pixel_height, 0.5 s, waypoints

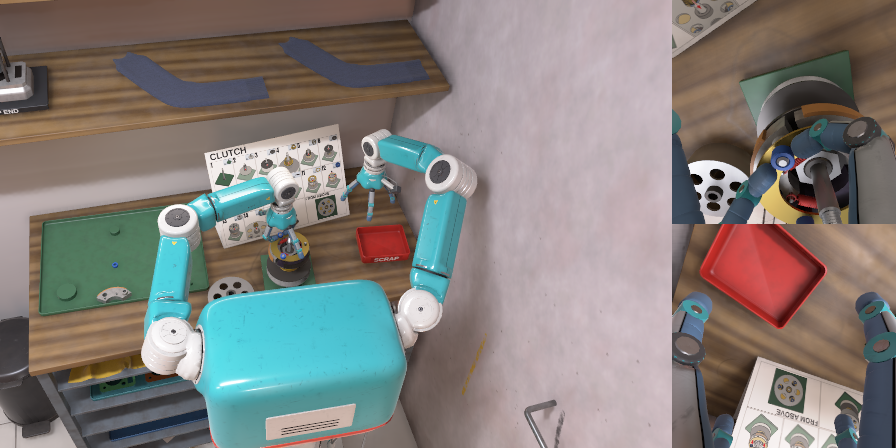R 211 1363 1283, -1 100 0, -100 -1 -2, 126, tips 0 -73 123, 72 0 123, 0 72 123, -72 0 123. L -37 1413 1163, 0 100 0, 77 0 63, 20, tips 0 16 111, 96 0 108, 0 -17 111, -96 0 109. Base. Camera 1555, 6 75 65, 100 -9 0

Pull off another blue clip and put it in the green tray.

R367198192i500500500r500500500 L280236142500500500480t500498500i500500500m500508500r500500500 B500500500
